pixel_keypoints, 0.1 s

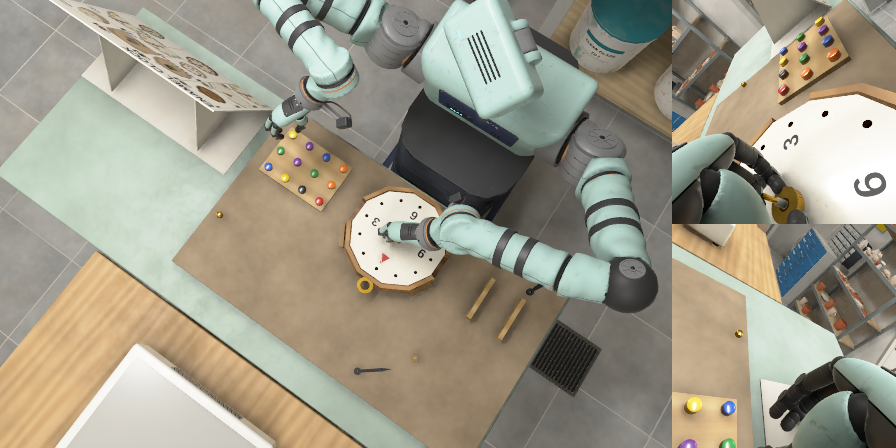R -95 -189 1229, -1 24 97, -97 25 -7, 24, tips 12 21 105, 18 57 105, 3 58 106. L 132 30 1278, -1 25 97, 99 12 -2, 10, tips 17 -24 91, 15 -54 92, 5 -38 52. Base. Camera 1289, 1 -24 -97

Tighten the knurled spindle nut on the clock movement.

R448323500464357500441365500t500500500m501500500 L567500500569521500552518500t500501500i500499500 B500500500
